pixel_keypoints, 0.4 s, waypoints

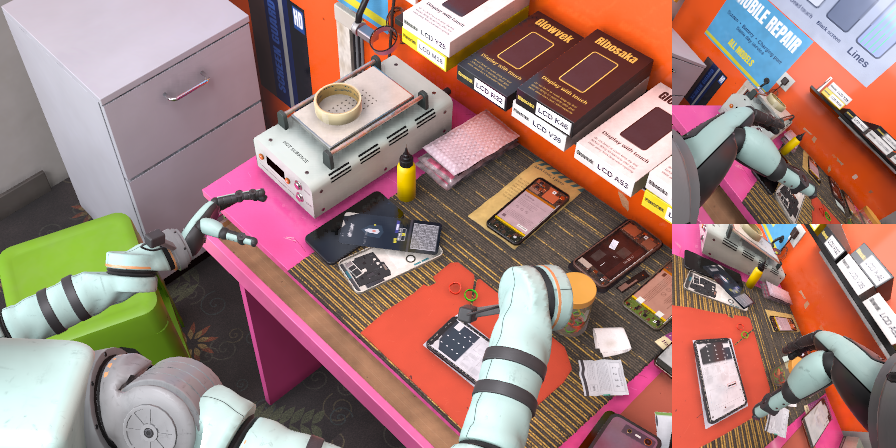R 250 122 1311, 6 63 77, 22 -76 61, 78, tips 13 -6 105, 18 84 105, 3 85 105. L -124 -10 1468, 99 0 -11, -7 75 -65, 81, tips 13 9 104, 17 -87 105, 4 -88 105. Camera 1262, -6 -63 -77

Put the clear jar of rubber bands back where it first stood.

done
